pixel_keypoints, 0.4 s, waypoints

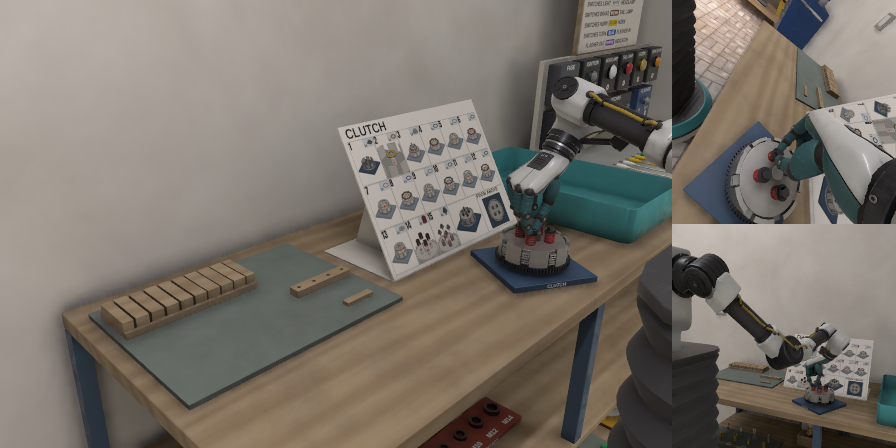R 359 6 1099, 0 93 37, -88 18 -44, 0, tips 13 36 124, 17 56 125, 7 45 63, -10 41 57, -22 41 51. Base. Camera 512, -1 -93 -37

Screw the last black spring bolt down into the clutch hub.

R702415503699507500689508506t505520493i503480492m500500500r500502499l500500500 B500500500
